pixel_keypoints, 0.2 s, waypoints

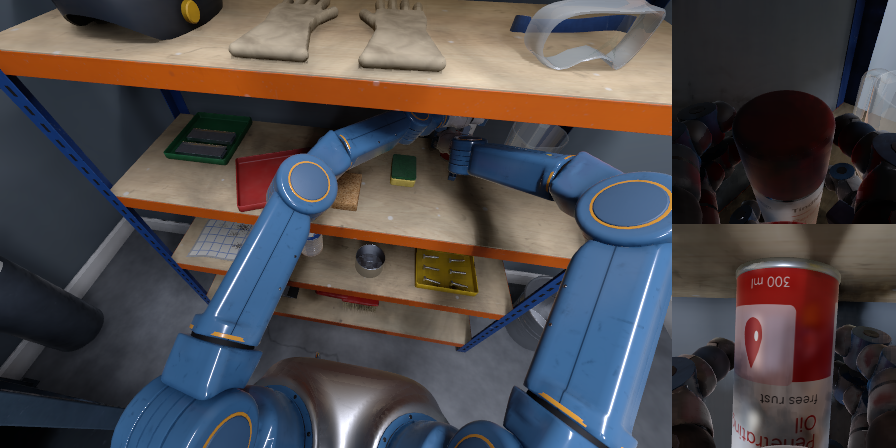R 338 -234 781, 28 -41 87, -95 -25 19, 61, tips 0 -43 116, 15 41 118, -15 40 118. L 333 -295 701, 81 -36 47, 58 65 -50, 62, tips 0 43 116, 15 -41 118, -15 -41 118. Camera 534, 0 -61 -79

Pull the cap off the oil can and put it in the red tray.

R624385500631377502607371498t500519494i500484496m500485496 L601330490643326497622310485t500480494i500516496m500516496
